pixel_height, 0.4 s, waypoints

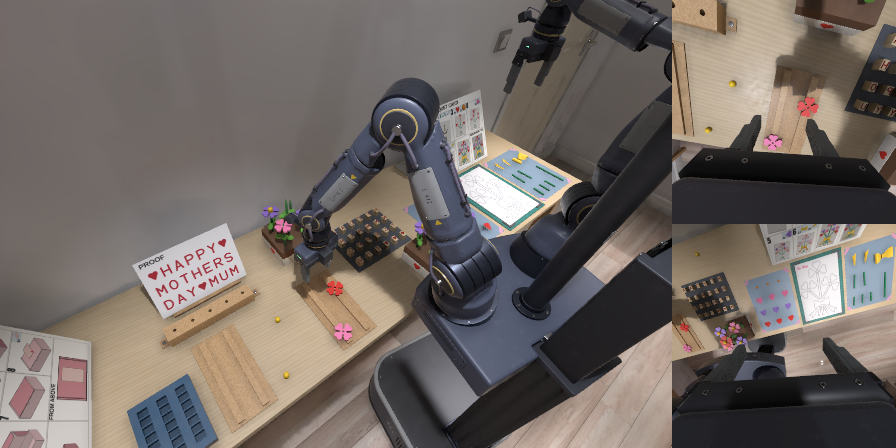R 539 402 936, 0 100 0, 89 0 45, 110. L -19 771 556, 0 100 0, 71 0 70, 64. Base. Camera 924, 3 73 69, 100 -4 0

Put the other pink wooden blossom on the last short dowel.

R523083522500500500500 L343323060499507500500 B500500500
